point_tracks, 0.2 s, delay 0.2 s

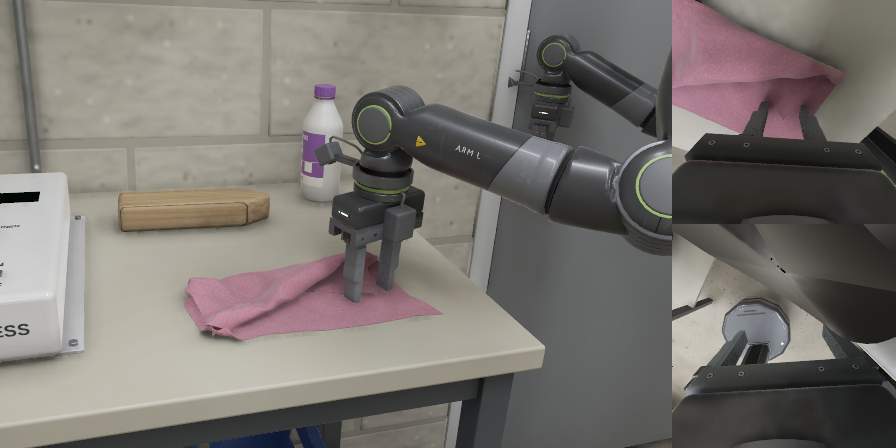R 397 -121 1330, -6 93 37, 44 -31 84, 110. L 41 74 837, -9 91 40, 74 -21 63, 45. Camera 1207, 6 -93 -37
0: (549.4, 99.7, 1.286)
1: (532.2, 169.0, 1.275)
2: (545.1, 153.6, 1.384)
10: (379.5, 192.4, 0.789)
11: (386.8, 276.6, 0.857)
12: (349.1, 290.5, 0.816)

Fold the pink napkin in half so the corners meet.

0: (549.5, 99.7, 1.286)
1: (532.2, 169.0, 1.275)
2: (545.1, 153.7, 1.385)
10: (377.9, 191.4, 0.791)
11: (388.1, 277.1, 0.856)
12: (350.5, 291.0, 0.815)
